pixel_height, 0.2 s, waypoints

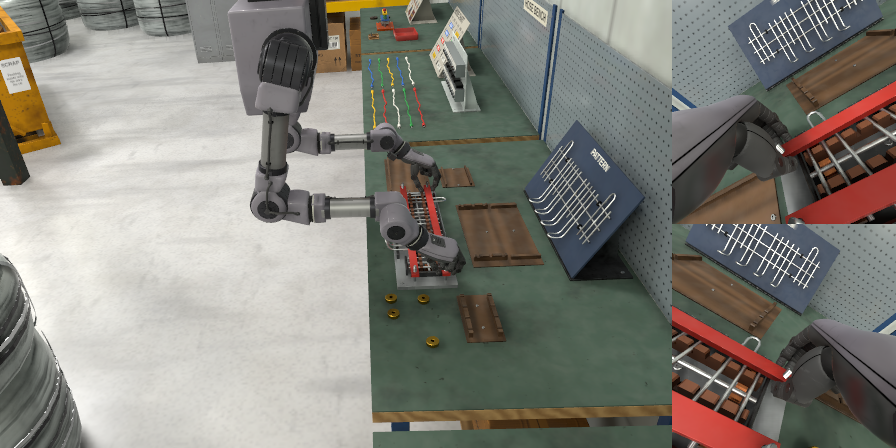R 223 911 1222, 14 98 14, 99 -14 -3, 21, tips 14 29 124, 22 65 125, 5 65 125, -12 43 56, -28 40 51. L 235 912 1675, 14 98 -14, -99 14 3, 21, tips 15 -29 125, 22 -65 126, 5 -65 126, -12 -43 56, -28 -41 51. Base. Camera 955, -4 52 85, 100 7 0

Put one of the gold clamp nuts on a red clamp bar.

R445268043500500500506t500497500i500503500m500504500r500499502l500499501 L426187043500500500507t500504500i500497500m500497500r500503506l500501504 B500500500
